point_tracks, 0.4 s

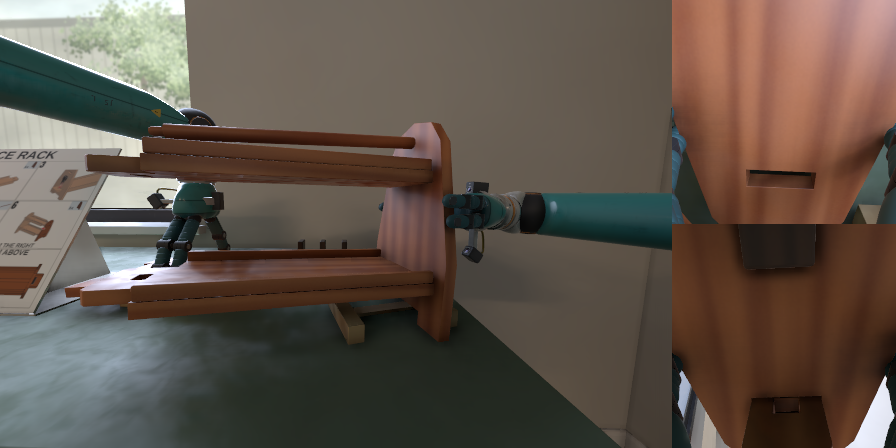R 112 -22 329, -96 -1 -27, 27 10 -96, 126, tips 0 -80 143, 12 83 141, -12 77 144. L -241 76 404, 0 100 10, 3 -10 99, 126, tips 0 79 143, 12 -81 142, -12 -77 144. Base. Head -9 6. Camera 162, 0 -100 -10
0: (475.6, 210.2, 0.362)
1: (386.7, 206.4, 0.399)
2: (448.8, 210.0, 0.260)
3: (0.000, -0.080, 0.143)
4: (0.012, 0.083, 0.141)
5: (-0.012, 0.077, 0.144)
10: (197.5, 198.1, 0.393)
11: (222.9, 255.3, 0.477)
12: (170.5, 279.0, 0.332)
13: (0.000, 0.079, 0.143)
14: (0.012, -0.081, 0.142)
15: (-0.012, -0.077, 0.144)
base: (0.000, 0.000, 0.000)
head: (-0.150, 0.100)

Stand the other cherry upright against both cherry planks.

0: (477.8, 215.0, 0.365)
1: (389.4, 210.5, 0.402)
2: (452.2, 215.5, 0.262)
3: (0.000, -0.051, 0.151)
4: (0.012, 0.067, 0.147)
5: (-0.012, 0.048, 0.152)
10: (198.5, 187.2, 0.394)
11: (223.4, 246.1, 0.478)
12: (171.5, 265.7, 0.333)
13: (0.000, 0.053, 0.150)
14: (0.012, -0.061, 0.148)
15: (-0.012, -0.053, 0.151)
